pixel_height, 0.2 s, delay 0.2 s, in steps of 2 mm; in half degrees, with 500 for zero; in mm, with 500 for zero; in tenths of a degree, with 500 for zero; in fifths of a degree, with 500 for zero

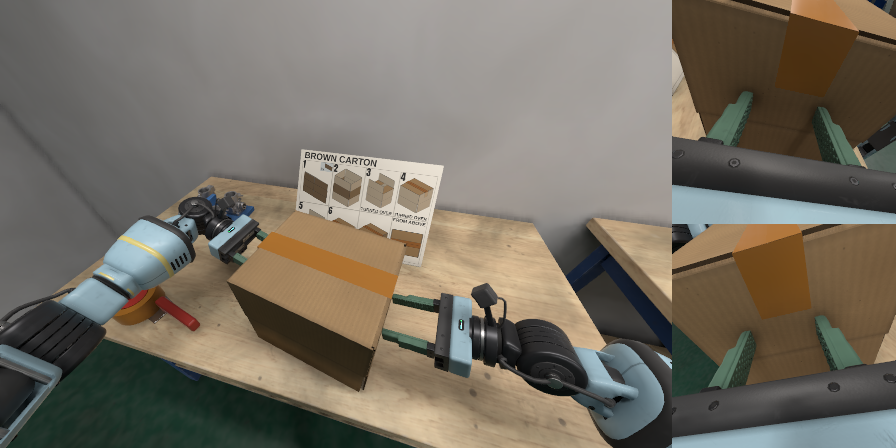R 108 400 197, -88 27 40, 42 2 91, 64. L -153 403 337, 87 28 -40, -42 1 -91, 65. Base. Head 0 41. Camera 1333, 0 66 75, 100 0 0

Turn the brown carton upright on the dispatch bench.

R390313465507501517500 L273260463491501483500 B500500500
